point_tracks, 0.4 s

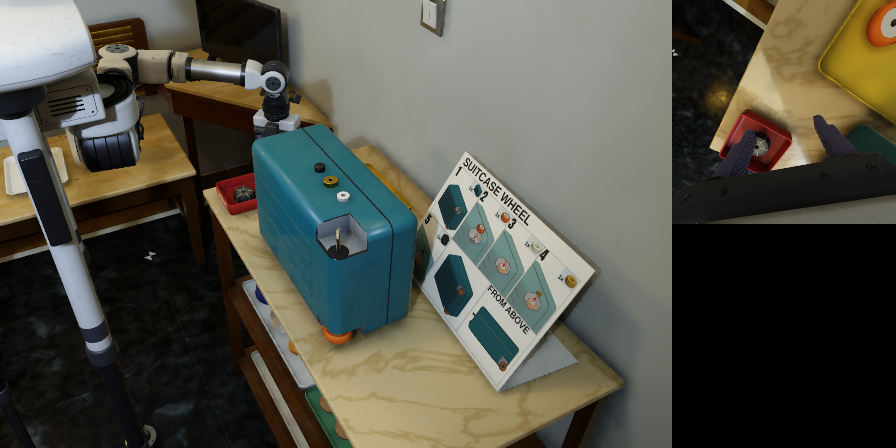R -150 -179 1672, 0 79 62, 95 19 -24, 78. Base. Camera 1006, 0 -78 -62
0: (275.6, 114.5, 1.598)
1: (260.9, 152.1, 1.683)
2: (295.5, 158.3, 1.660)
base: (0.000, 0.000, 0.000)

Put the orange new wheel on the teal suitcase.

0: (307.1, 109.6, 1.620)
1: (291.2, 146.9, 1.706)
2: (325.6, 152.8, 1.682)
